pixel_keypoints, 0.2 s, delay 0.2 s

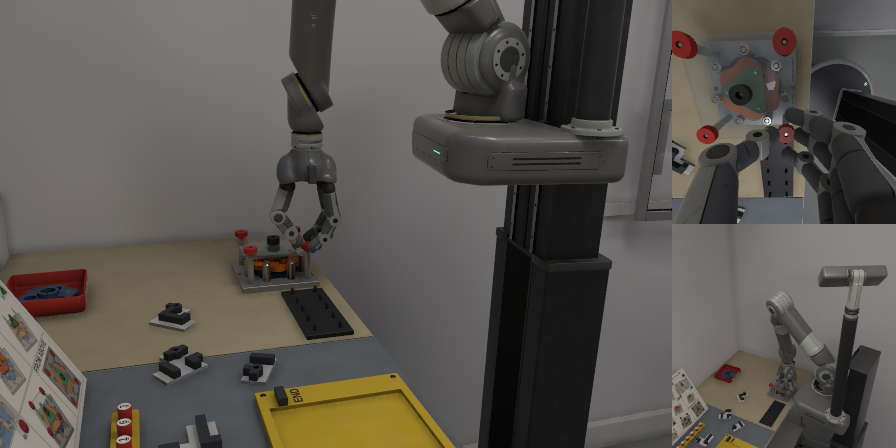R -58 26 1244, -2 96 27, 98 -4 22, 18, tips 0 -18 174, 30 9 175, 0 23 180, -30 8 175. Base. Camera 467, 2 -96 -28

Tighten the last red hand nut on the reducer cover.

R471429501466517510475521493t500510497i500500500m500483494r500500500 B500500500
